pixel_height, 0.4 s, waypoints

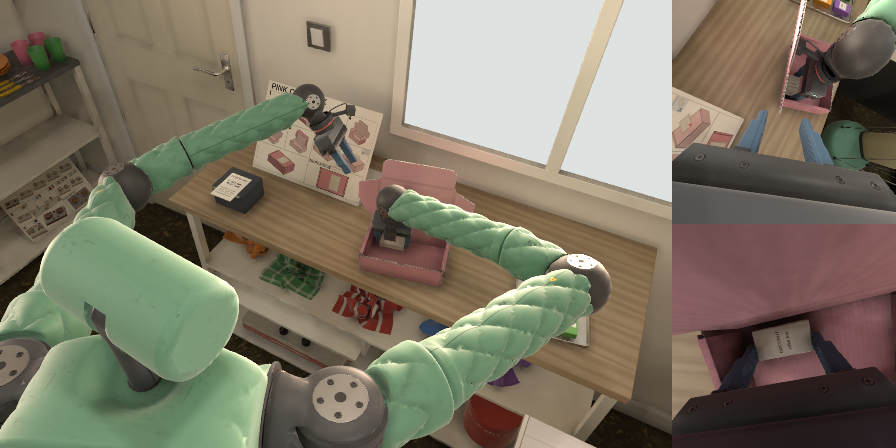R 154 1105 1034, 8 97 25, 96 0 -29, 74. L 27 894 1129, 52 83 -21, -29 -7 -95, 45. Base. Camera 1136, -1 71 71, 100 1 0

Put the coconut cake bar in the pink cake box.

R392239028500500500515 L348163242500500500500 B500500500
